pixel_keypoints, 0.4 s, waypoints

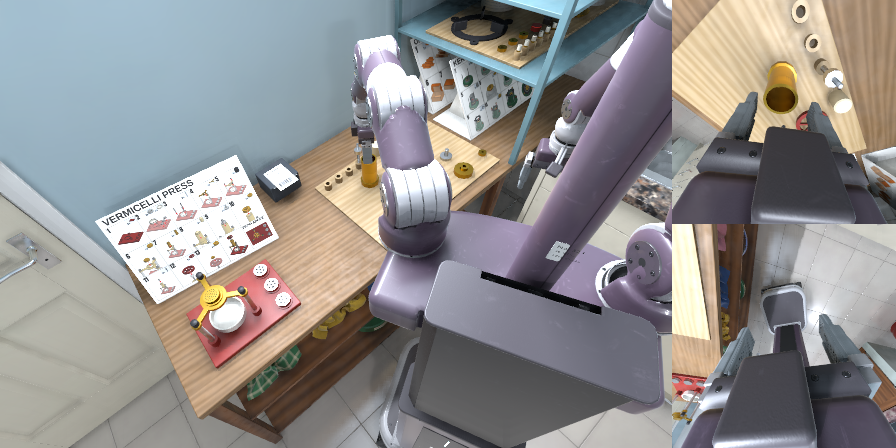R 505 -90 857, 12 60 79, 90 27 -34, 94. L 105 -240 1177, 12 60 79, 5 -80 60, 72. Base. Camera 948, -12 -60 -79

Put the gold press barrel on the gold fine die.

R726386500 L531367532531395529532423531 B500500500
